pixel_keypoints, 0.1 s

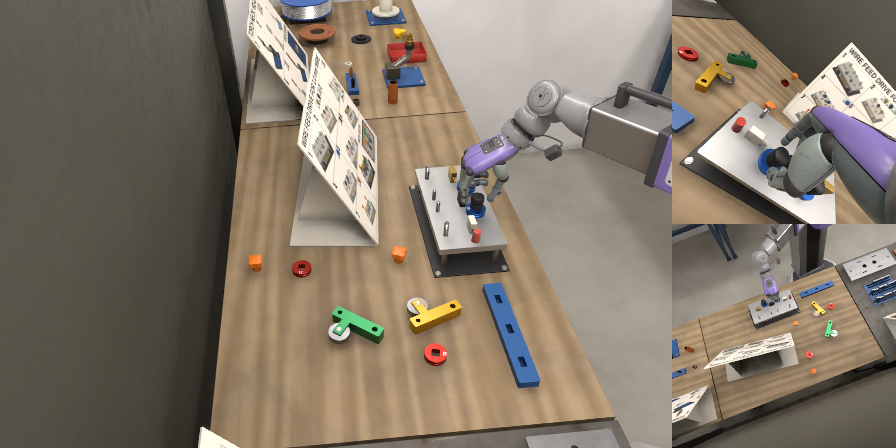R 289 -55 1124, 4 74 67, -100 8 -3, 19, tips 15 21 122, 15 75 123, 6 36 86, -8 31 78, -18 32 70. Base. Camera 834, -5 -74 -67

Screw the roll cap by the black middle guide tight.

R648385500648457500633460500t500502500i500499500m500501501r500500499l500500501
